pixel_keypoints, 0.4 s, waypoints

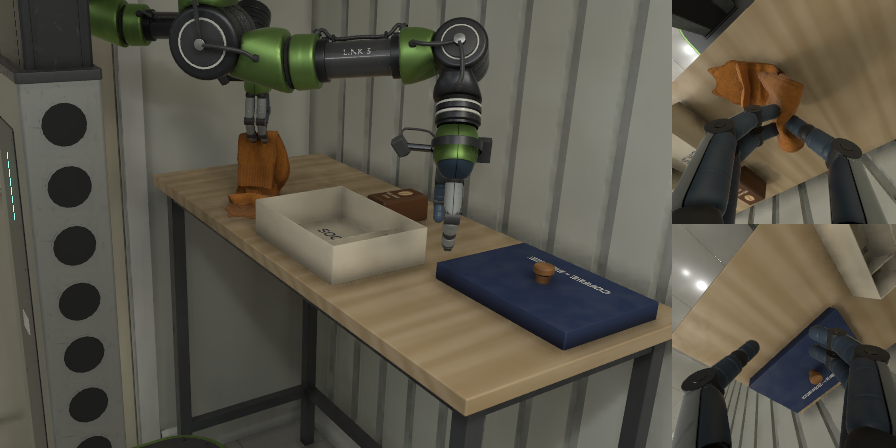R 155 2 1073, -2 87 50, 10 -49 86, 55, tips 0 -36 146, 12 35 146, -12 36 146. L -153 -181 1562, -2 92 39, 14 -38 91, 4, tips 0 10 143, 12 -12 145, -12 -11 145. Base. Camera 497, 3 -94 -34

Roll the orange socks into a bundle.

R618383500611520502609483498t500500500i500500500m500500500 L422291507424376505423380509t500499499i500502499m500502499 B500500500
